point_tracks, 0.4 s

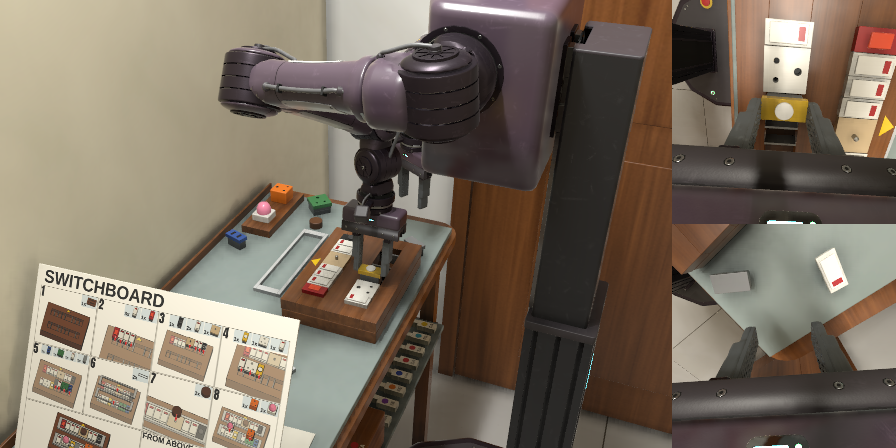R 166 -59 1628, 1 85 53, -57 -43 70, 53. L 67 80 1431, -3 91 42, -92 -20 35, 44. Base. Camera 935, -1 -85 -53
0: (414.3, 145.3, 1.565)
1: (423.1, 202.6, 1.603)
2: (401.3, 189.0, 1.654)
10: (374.0, 207.1, 1.381)
11: (354.8, 261.5, 1.442)
12: (386.2, 268.8, 1.420)
base: (0.000, 0.000, 0.000)

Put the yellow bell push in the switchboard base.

0: (414.3, 145.3, 1.565)
1: (423.0, 202.6, 1.603)
2: (401.3, 188.9, 1.654)
10: (375.5, 208.7, 1.383)
11: (358.0, 263.5, 1.443)
12: (384.6, 269.8, 1.425)
